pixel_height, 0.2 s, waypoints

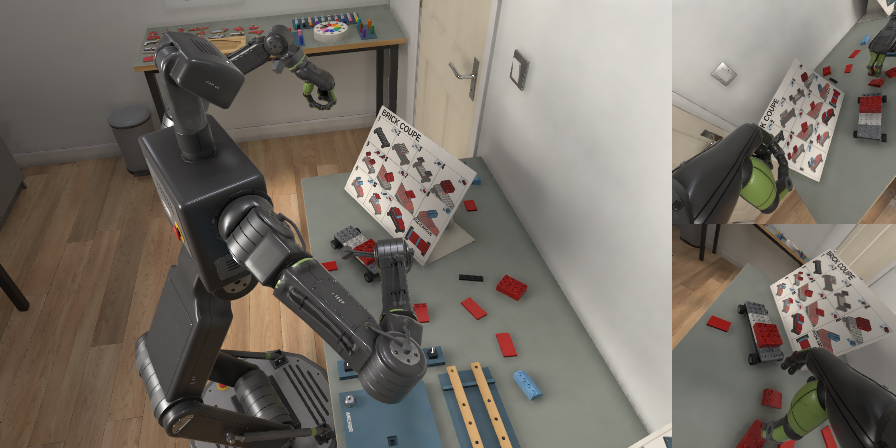R 80 959 841, 0 100 0, 17 0 99, 80, tips 15 -1 124, 24 94 126, 6 95 125, -10 40 66, -22 39 59. L -78 736 1283, 1 100 0, -99 1 15, 0, tips 17 -42 106, 20 -51 108, 7 -45 64, -10 -42 57, -21 -42 52. Base. Camera 1061, -3 68 74, 100 5 0

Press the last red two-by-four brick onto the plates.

R390290091500517500501t500500500i500501500m500500500r500500500l500500500 L321109325500500500500t504480485i504518486m500500500r500500500l500500500 B500500500
